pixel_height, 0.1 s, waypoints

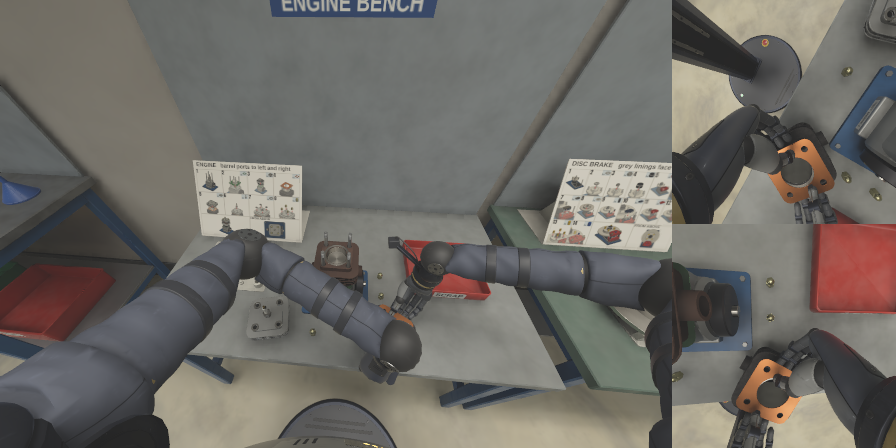R 158 606 259, -49 72 -48, 44 69 58, 11, tips 15 33 124, 21 60 126, 4 59 125, -12 61 122, -28 63 110. L 101 604 177, 29 73 62, 40 -68 61, 11, tips 15 -33 124, 21 -61 125, 4 -59 124, -12 -60 122, -28 -63 109. Base. Head 5 46. Camera 704, 0 72 70, 100 0 0

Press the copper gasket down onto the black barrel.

R394308103500499500501t500499500i500500500m500502501r500500500l500500500 L375344105500499500501t500500500i500500500m500498501r500499500l500500500 B500500499 E500497
